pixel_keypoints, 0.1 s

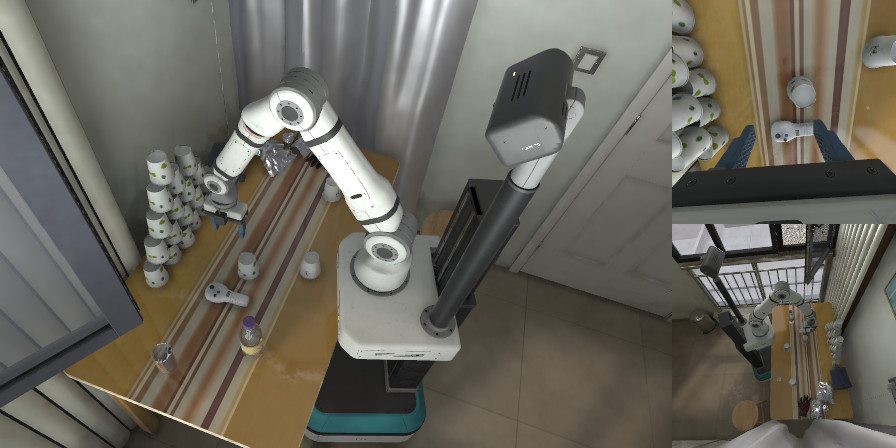R -315 17 1325, -9 61 78, 95 28 -11, 71. Base. Camera 1297, 9 -61 -79

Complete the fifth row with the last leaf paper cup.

R400488528390518526418531526 B500500500
